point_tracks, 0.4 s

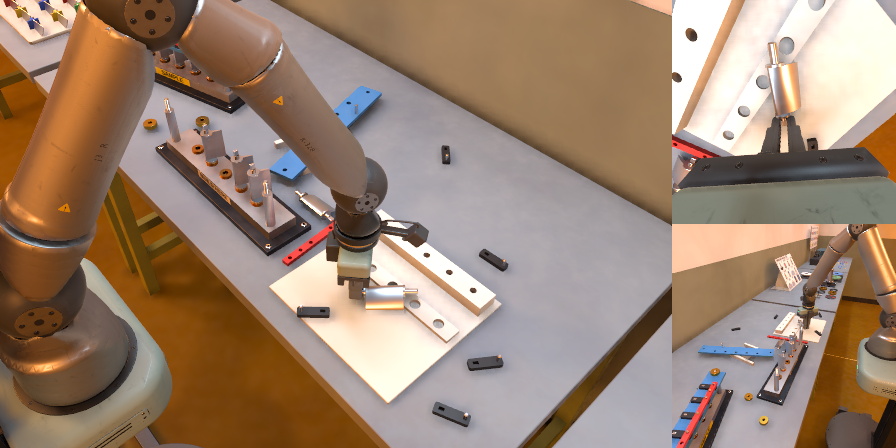R 32 103 952, 1 69 72, -12 72 -69, 9. Camera 782, -1 -70 -72
0: (356.4, 236.3, 0.866)
1: (355.9, 279.8, 0.962)
2: (354.1, 294.0, 0.942)

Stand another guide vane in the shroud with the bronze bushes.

0: (358.0, 228.8, 0.854)
1: (357.3, 273.5, 0.951)
2: (355.5, 287.8, 0.931)
